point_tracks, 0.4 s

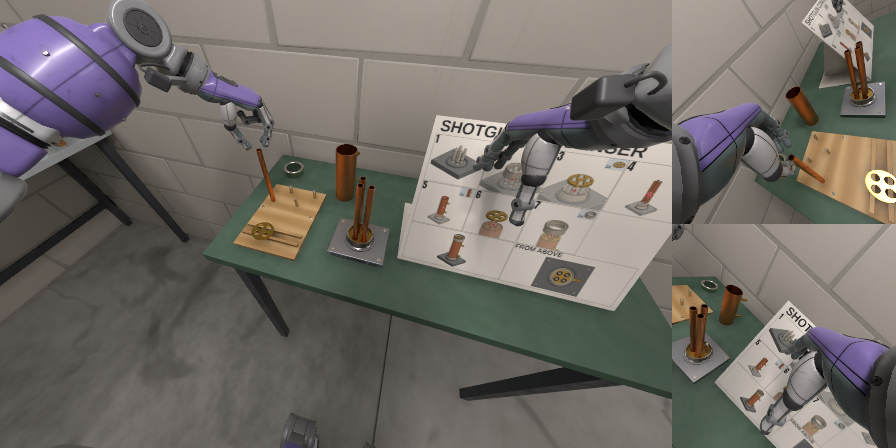R 240 -54 331, 0 65 76, 3 -76 65, 96, tips 15 -12 123, 21 106 124, 4 106 125, -13 107 122. L -178 -182 495, 4 63 78, -88 39 -26, 20, tips 15 -29 124, 24 -65 125, 6 -65 125, -10 -41 66. Head 17 50. Camera 449, 0 -65 -76
0: (559.7, 99.4, 0.239)
1: (516.9, 215.3, 0.293)
2: (482.1, 163.2, 0.368)
3: (0.015, -0.012, 0.123)
4: (0.021, 0.106, 0.124)
5: (0.004, 0.106, 0.125)
6: (-0.013, 0.107, 0.122)
10: (232.8, 79.5, 0.402)
11: (245.3, 143.3, 0.490)
12: (263.2, 138.0, 0.500)
13: (0.015, -0.029, 0.124)
14: (0.024, -0.065, 0.125)
15: (0.006, -0.065, 0.125)
16: (-0.010, -0.041, 0.066)
head: (0.299, 0.867)

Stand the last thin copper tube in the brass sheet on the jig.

10: (236.3, 89.5, 0.414)
11: (247.8, 150.0, 0.502)
12: (265.3, 144.7, 0.513)
16: (-0.010, -0.041, 0.065)
